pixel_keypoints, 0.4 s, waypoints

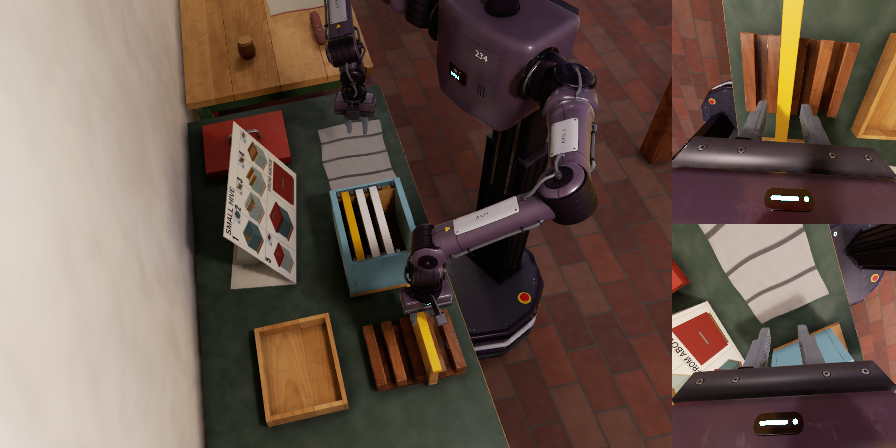R 62 -278 1798, 10 59 80, 98 10 -19, 35. L 212 223 1475, 9 60 80, -98 20 -4, 42. Base. Camera 1519, -9 -59 -80

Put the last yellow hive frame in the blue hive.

R517311500 L587614526574654525598646525 B500500500
